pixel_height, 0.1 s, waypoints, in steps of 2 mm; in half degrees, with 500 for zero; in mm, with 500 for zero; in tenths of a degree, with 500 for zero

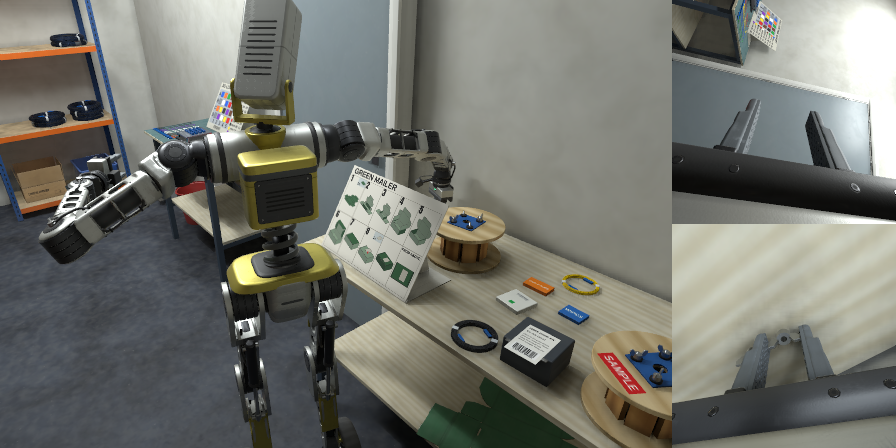R 375 802 1632, 0 100 0, -24 0 97, 33. L -685 491 1387, 7 0 100, 0 -100 0, 50. Base. Camera 1620, -1 46 89, 100 2 0

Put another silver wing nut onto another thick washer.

R438206424500498500468 L118165564 B500500500
